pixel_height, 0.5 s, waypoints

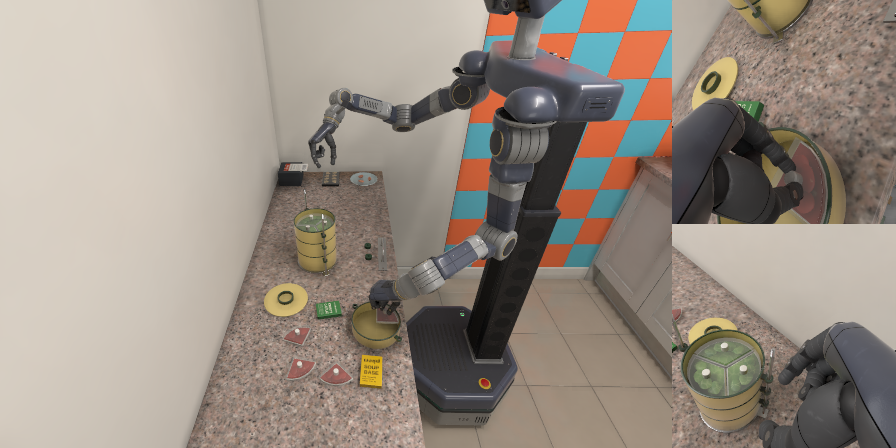R -54 551 1133, 19 88 -43, -91 0 -41, 22, tips 15 21 124, 15 72 125, 7 43 74, -10 40 66, -21 39 60. L 120 811 698, 0 100 0, 77 0 -64, 1, tips 14 -34 124, 16 -57 126, 6 -44 64, -10 -42 57, -21 -41 52. Base. Camera 872, -2 58 81, 100 3 0

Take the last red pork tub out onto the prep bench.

R324162320500500500501t500500500i500500500m500500499r500500499l500500499 L378302095500490500499t502485495i502515495m500499499r499499499l500499499 B500500500
